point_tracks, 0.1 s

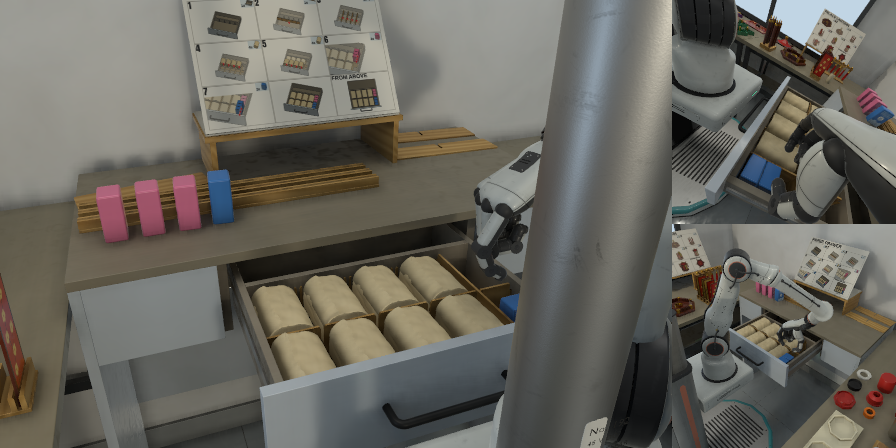R 278 73 853, 7 95 32, -95 16 -27, 32, tips 22 29 160, 22 104 162, 9 62 105, -14 57 94, -30 55 85. Base. Camera 583, -1 -90 -44
0: (522.2, 195.1, 0.815)
1: (534.4, 268.3, 0.860)
2: (504.6, 274.9, 0.846)
3: (0.022, 0.029, 0.160)
4: (0.022, 0.104, 0.162)
5: (0.009, 0.062, 0.105)
6: (-0.014, 0.057, 0.094)
7: (-0.030, 0.055, 0.085)
base: (0.000, 0.000, 0.000)

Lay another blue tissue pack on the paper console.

0: (525.5, 207.4, 0.824)
1: (538.1, 279.3, 0.869)
2: (509.0, 286.3, 0.854)
5: (0.009, 0.062, 0.106)
7: (-0.029, 0.055, 0.085)
